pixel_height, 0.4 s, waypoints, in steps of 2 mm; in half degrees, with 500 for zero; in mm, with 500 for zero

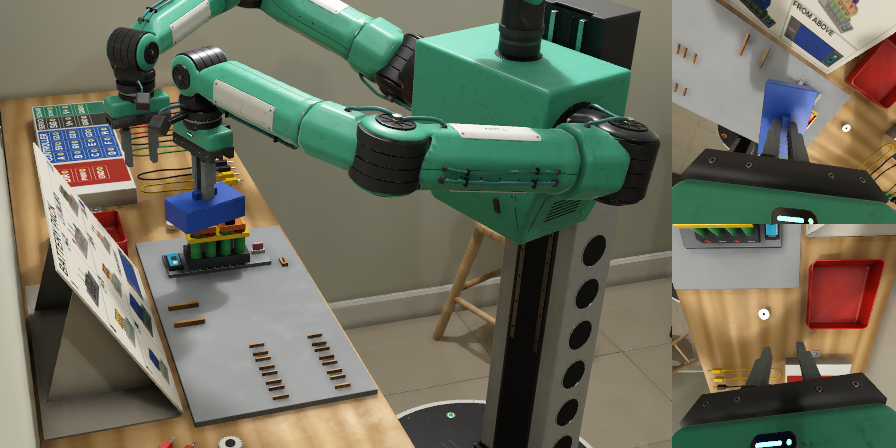R -339 775 1727, 1 100 0, -88 1 -47, 36. L -197 741 1523, 0 100 0, -64 0 76, 11. Camera 1767, 1 46 89, 100 -3 0

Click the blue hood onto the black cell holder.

R140156496 L211181512500531500496
